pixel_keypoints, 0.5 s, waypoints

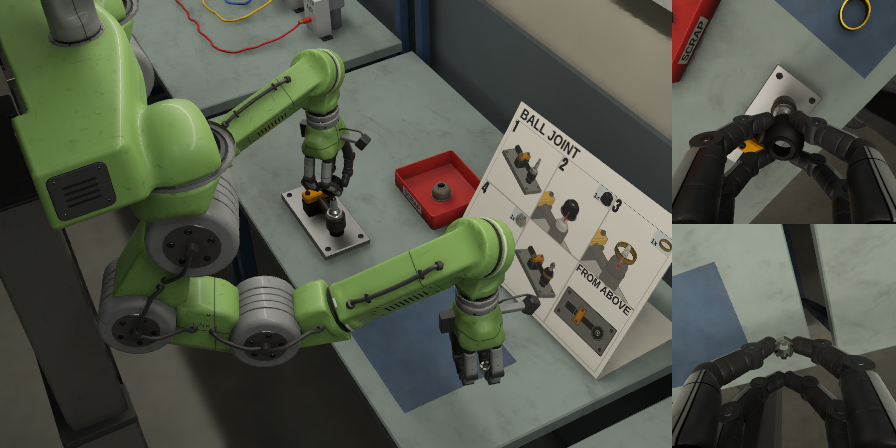R 208 217 1380, 8 74 67, 18 65 -74, 11, tips 19 -13 146, 18 14 146, -18 5 145, -18 -5 145. L -9 -77 1757, 9 73 68, -49 63 -61, 13, tips 21 12 145, 18 -17 146, -18 -14 146, -18 12 144. Base. Camera 1260, -8 -74 -67

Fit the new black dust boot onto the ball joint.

R638634500635707497639723503t500515493i499476488m500478488r500522488 L486376503491451508497441503t496477488i501537477m501535477r501473486 B500500500
